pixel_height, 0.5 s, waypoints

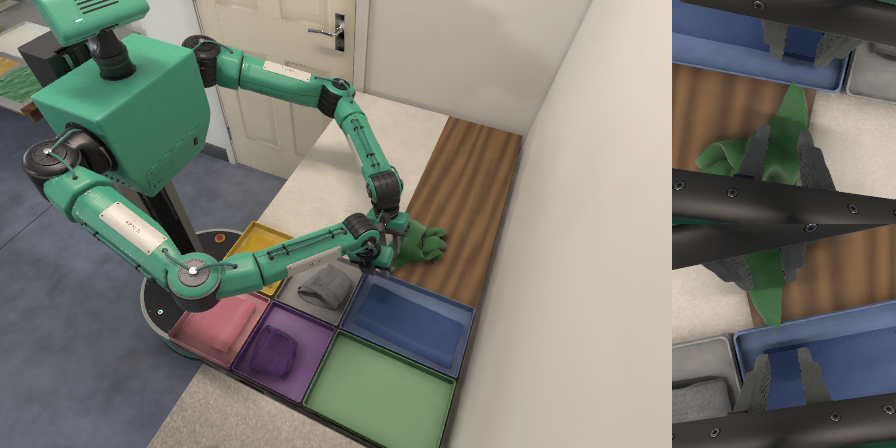R 120 936 561, 31 95 5, 88 -26 -40, 29. L 155 936 639, 16 95 -27, -88 26 40, 28. Base. Camera 1013, 0 79 61, 100 0 0

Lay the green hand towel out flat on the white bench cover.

R378272077500500500500 L389248078500500500500 B500555499
